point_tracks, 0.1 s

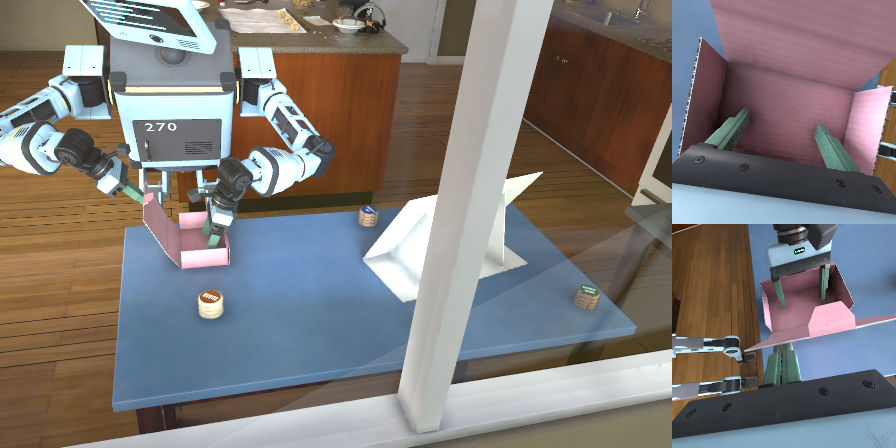R -493 -63 1457, 60 57 56, 25 54 -81, 0. L -343 47 1506, -43 81 40, -25 -53 81, 90. Base. Camera 882, 8 -84 -53
0: (104.5, 169.8, 1.390)
1: (143.4, 196.7, 1.465)
2: (143.2, 200.6, 1.449)
10: (221.8, 203.4, 1.458)
11: (204.7, 229.4, 1.551)
12: (207.4, 252.4, 1.462)
base: (0.000, 0.000, 0.000)

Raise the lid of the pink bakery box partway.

0: (110.1, 172.7, 1.394)
1: (149.3, 198.3, 1.471)
2: (149.1, 203.2, 1.451)
10: (221.5, 205.0, 1.461)
11: (204.4, 230.8, 1.553)
12: (207.1, 254.0, 1.464)
